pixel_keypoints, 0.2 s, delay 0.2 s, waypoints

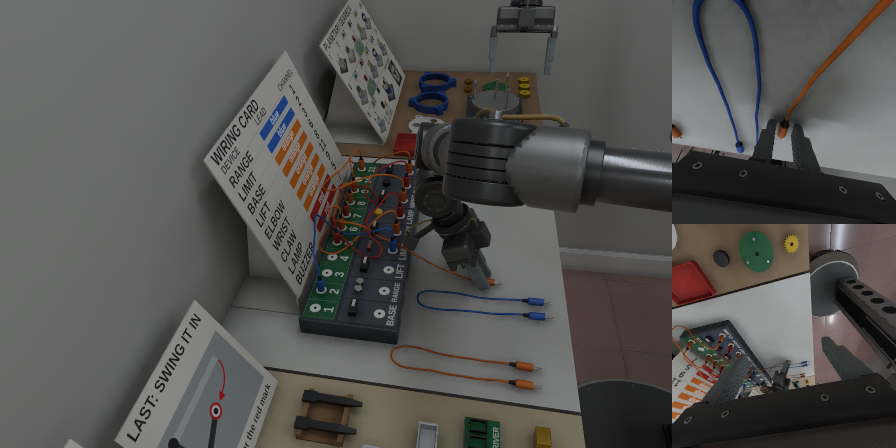R 389 -329 1151, -3 97 25, 97 8 -22, 100. L 271 98 1000, 50 75 44, 29 -62 73, 22. Base. Camera 739, -8 -78 -63

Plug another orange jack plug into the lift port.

R688177500652266500711268500 L620505498646571491645583507 B500500499
